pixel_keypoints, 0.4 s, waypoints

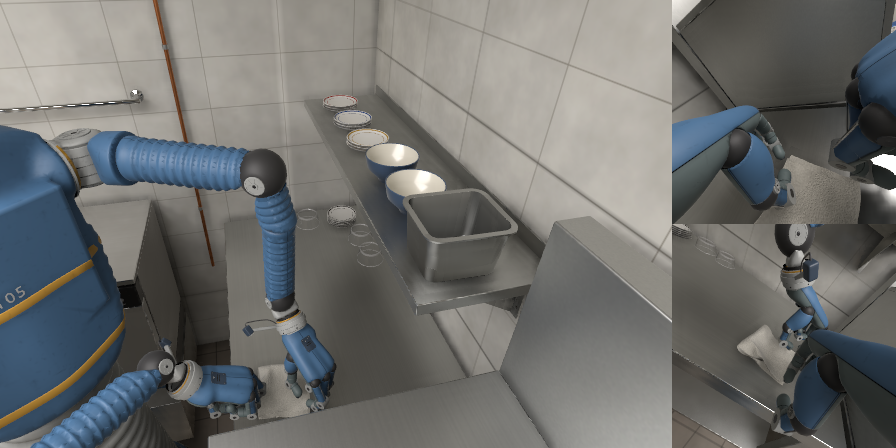R -271 515 1166, 3 81 59, 96 -18 20, 13, tips 30 48 176, 32 102 179, 11 70 119, -19 64 106. L -91 513 1222, -9 89 45, -76 -35 54, 10, tips 30 -50 177, 32 -101 178, 11 -70 120, -18 -65 107. Camera 2003, 0 -82 -58

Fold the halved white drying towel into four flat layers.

R395736500398776501407772499t500499500i500500500m500500499r500500500 L467722510460759512469771508t500500499i500500500m500500500r500500500
